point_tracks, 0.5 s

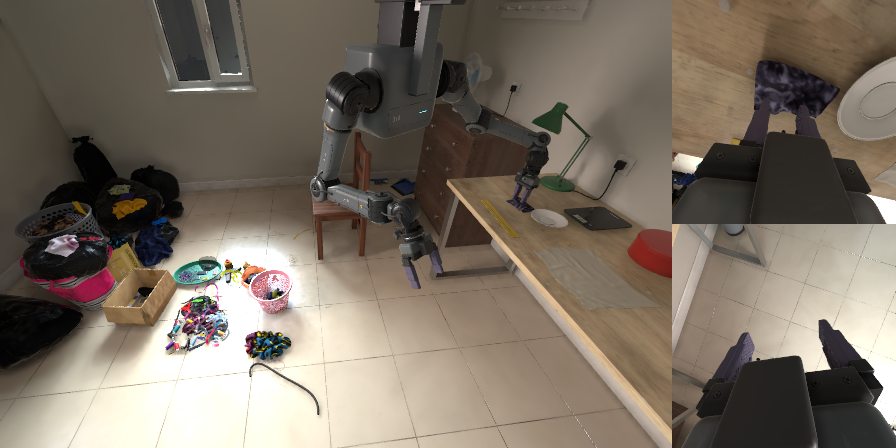R 274 158 863, 34 93 13, -80 36 -47, 94. L 922 -134 1441, 1 80 60, 31 57 -76, 39. Base. Camera 1607, 0 -80 -60
0: (414.0, 238.6, 0.847)
1: (438.3, 267.3, 0.890)
2: (413.4, 284.3, 0.836)
10: (528.3, 174.8, 1.369)
11: (523.6, 199.3, 1.419)
12: (514.3, 193.5, 1.464)
base: (0.000, 0.000, 0.000)

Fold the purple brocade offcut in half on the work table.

0: (413.9, 238.7, 0.847)
1: (438.3, 267.4, 0.889)
2: (413.4, 284.4, 0.835)
10: (533.2, 175.6, 1.335)
11: (532.7, 201.7, 1.377)
12: (514.3, 193.7, 1.437)
